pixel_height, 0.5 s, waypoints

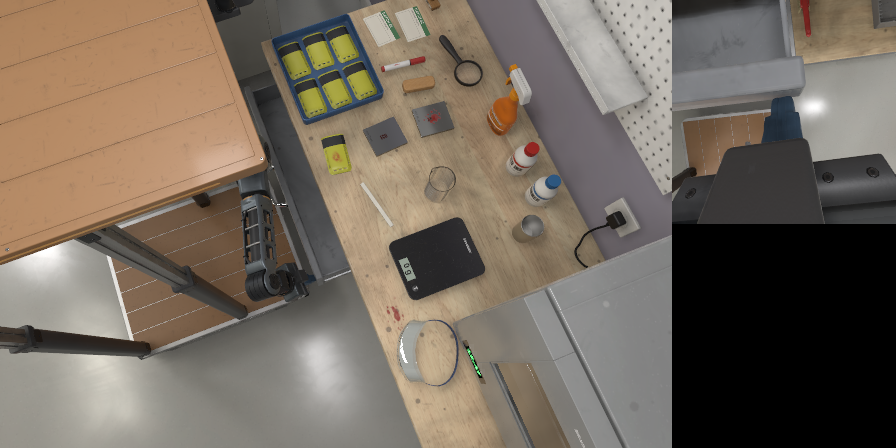R -82 1479 238, 48 86 20, 41 -1 -91, 0. Camera 1527, 0 96 26, 100 0 0

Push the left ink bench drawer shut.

R328272035518503460503
